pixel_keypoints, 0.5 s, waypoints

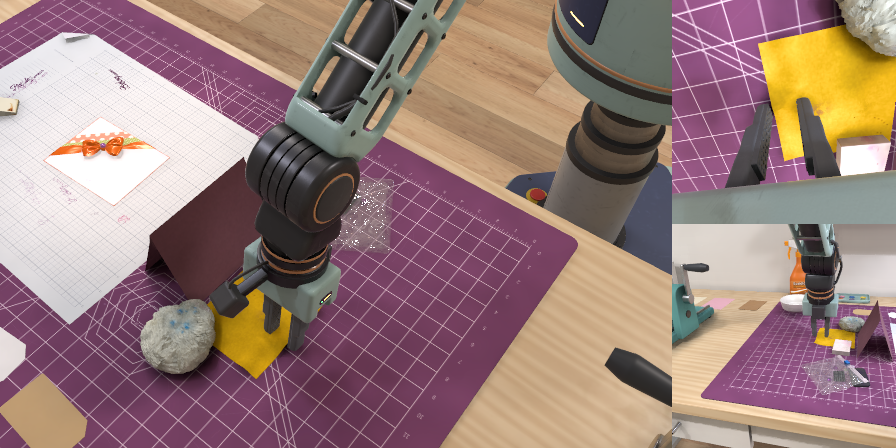R -58 126 764, -13 73 67, -78 -49 38, 23. Camera 681, 0 -61 -79

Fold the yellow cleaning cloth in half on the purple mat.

R459559500465690499433654501
